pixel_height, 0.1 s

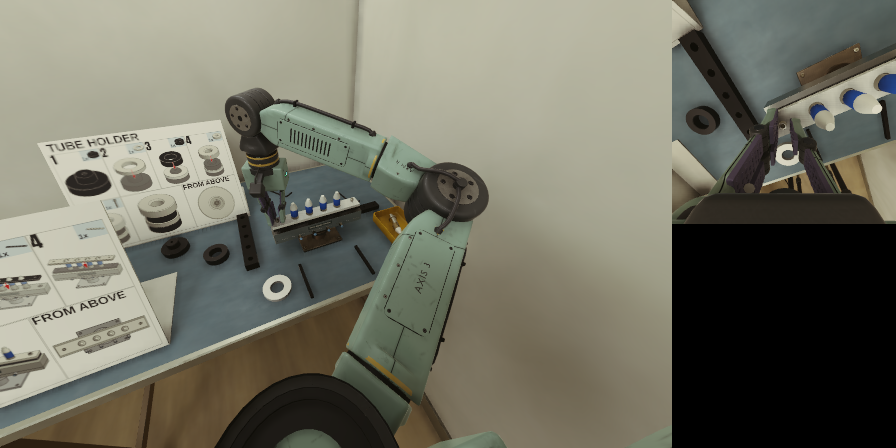R -151 373 433, 0 100 0, 100 0 -3, 15. Base. Head -16 43. Camera 494, 0 68 73, 100 0 0

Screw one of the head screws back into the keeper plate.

R276214121500440500500
